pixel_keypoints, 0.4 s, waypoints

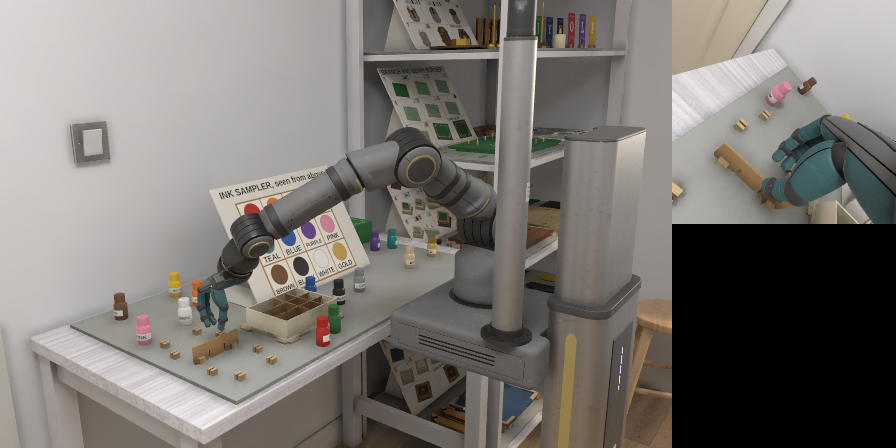R -231 189 1220, 2 97 25, -76 -15 63, 20, tips 13 23 104, 18 55 106, 3 55 105. Base. Camera 559, -2 -97 -25

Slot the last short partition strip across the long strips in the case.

R375585507385675508373669505t500500500i500499499m500500500 B500500500
